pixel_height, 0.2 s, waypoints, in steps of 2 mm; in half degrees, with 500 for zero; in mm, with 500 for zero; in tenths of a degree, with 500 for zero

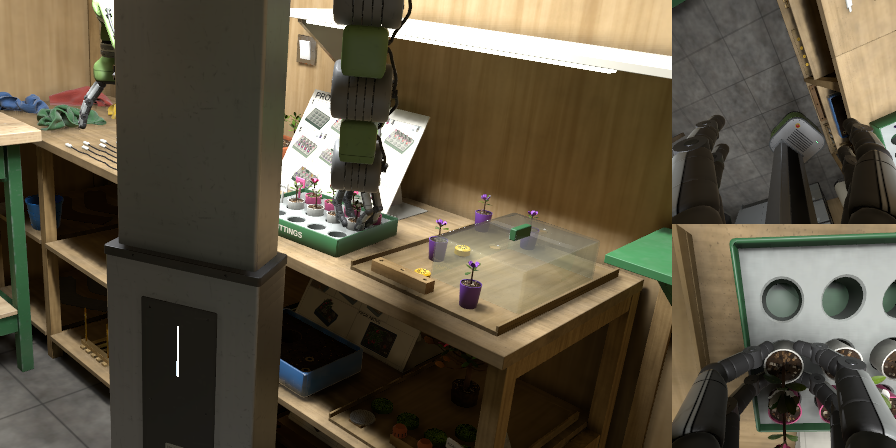R 92 585 1684, 0 100 0, -77 0 64, 20, tips 19 -18 145, 18 18 145, -18 18 145, -18 -18 145. L -480 397 1730, 0 100 0, 94 0 35, 126, tips 18 74 147, 18 -74 147, -18 -74 147, -18 74 147. Base. Camera 1473, 3 33 94, 100 -8 0

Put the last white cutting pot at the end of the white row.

R355221444500500500486t500500500i500499500m500499500r500501499 L115120538500500500500 B500500500
